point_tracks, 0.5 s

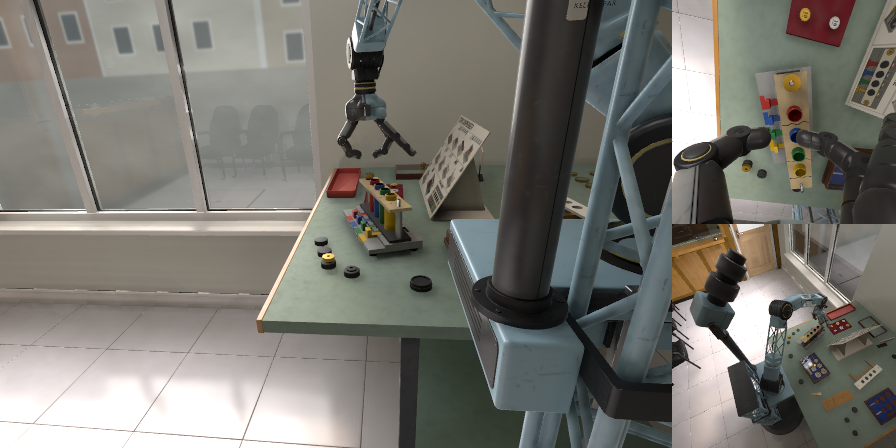R 91 -195 1096, 6 93 37, 100 -6 -1, 30, tips 0 -28 158, 30 125 157, 0 25 161, -30 125 157. Base. Camera 441, -5 -93 -38
0: (364.9, 113.2, 1.051)
1: (357.6, 156.4, 1.096)
2: (374.7, 155.3, 1.095)
3: (0.000, -0.028, 0.158)
4: (0.030, 0.125, 0.157)
5: (0.000, 0.025, 0.161)
6: (-0.030, 0.125, 0.157)
base: (0.000, 0.000, 0.000)

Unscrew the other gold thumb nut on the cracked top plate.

0: (368.1, 119.3, 1.107)
1: (361.4, 159.0, 1.165)
2: (376.3, 160.1, 1.140)
5: (0.000, 0.025, 0.160)
6: (-0.030, 0.124, 0.158)
